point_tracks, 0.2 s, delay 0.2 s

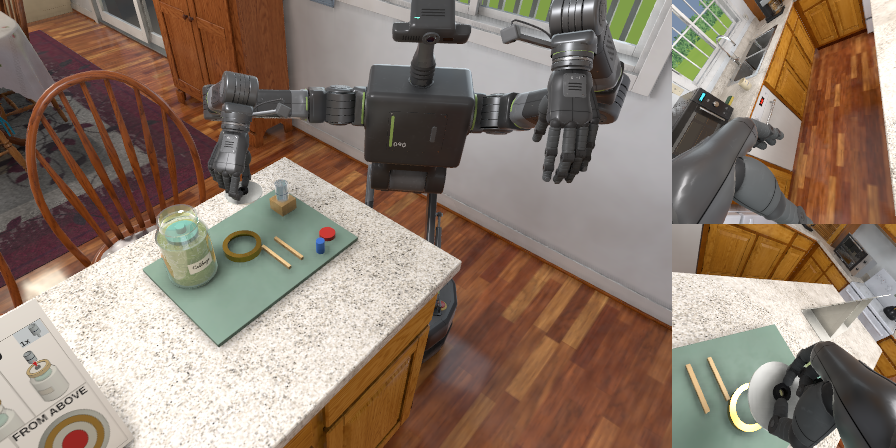R -211 -69 1037, 1 73 69, -21 67 -71, 8, tips 18 30 107, 18 62 108, 7 44 66, -10 42 59, -21 41 53. L 358 -119 795, 0 73 68, 12 -68 73, 96, tips 15 12 123, 21 -106 124, 4 -106 125, -13 -107 122, -28 -104 102. Base. Camera 832, 0 -73 -68
0: (232.2, 147.1, 0.955)
1: (242.9, 188.3, 1.047)
2: (238.5, 196.1, 1.028)
3: (0.018, 0.030, 0.107)
4: (0.018, 0.062, 0.108)
5: (0.007, 0.044, 0.066)
6: (-0.010, 0.042, 0.059)
7: (-0.021, 0.041, 0.053)
10: (567.0, 88.6, 0.714)
11: (536.7, 135.2, 0.838)
12: (550.6, 173.8, 0.753)
13: (0.015, 0.012, 0.123)
14: (0.021, -0.106, 0.124)
15: (0.004, -0.106, 0.125)
16: (-0.013, -0.107, 0.122)
17: (-0.028, -0.104, 0.102)
base: (0.000, 0.000, 0.000)

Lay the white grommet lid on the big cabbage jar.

0: (184.6, 146.8, 0.893)
1: (200.1, 192.3, 0.982)
2: (194.5, 197.8, 0.968)
3: (0.018, 0.035, 0.104)
4: (0.019, 0.056, 0.105)
5: (0.007, 0.044, 0.063)
6: (-0.010, 0.043, 0.056)
7: (-0.022, 0.042, 0.051)
10: (567.0, 88.4, 0.714)
11: (536.8, 135.1, 0.838)
12: (550.7, 173.7, 0.753)
